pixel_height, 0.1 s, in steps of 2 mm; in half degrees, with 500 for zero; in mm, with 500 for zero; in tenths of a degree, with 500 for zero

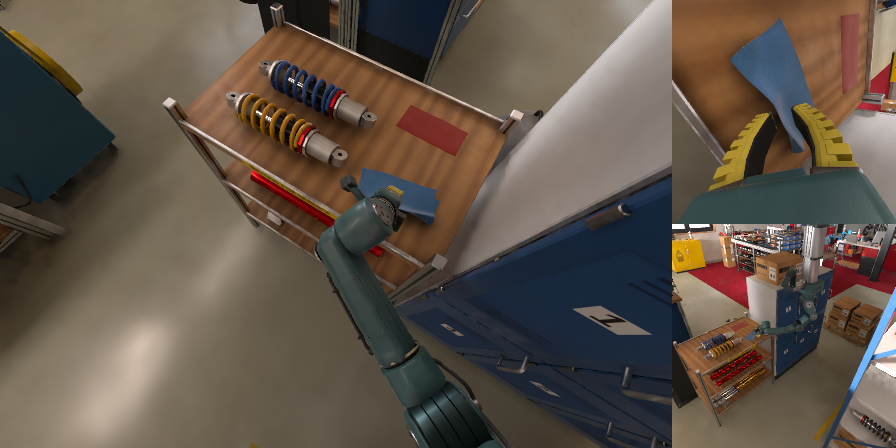R 126 605 287, 35 77 53, 42 -64 64, 24. Base. Camera 1491, 0 93 36, 100 0 0

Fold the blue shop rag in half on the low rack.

R390200451491500505507 B500500500
